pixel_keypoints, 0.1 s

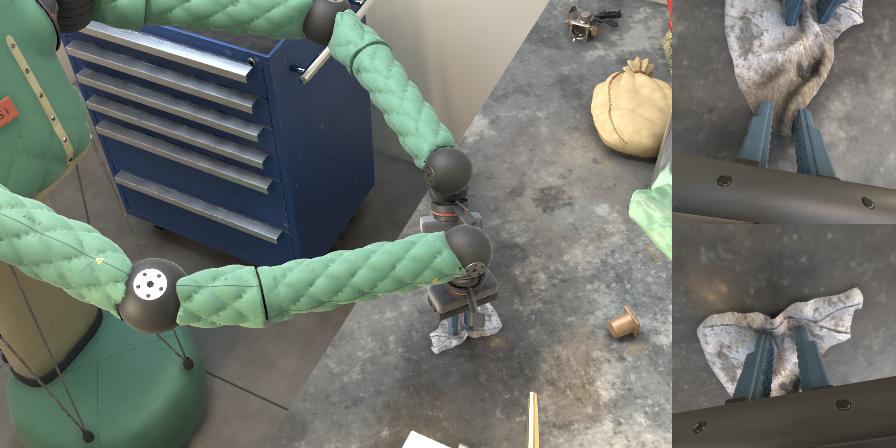R 226 183 1554, 7 66 75, -92 32 -20, 21. L 223 103 1621, 9 96 28, -100 9 3, 20. Camera 1310, -7 -66 -75

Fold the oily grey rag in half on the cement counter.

R625590500631645500614655501 L612491501608582500624580501
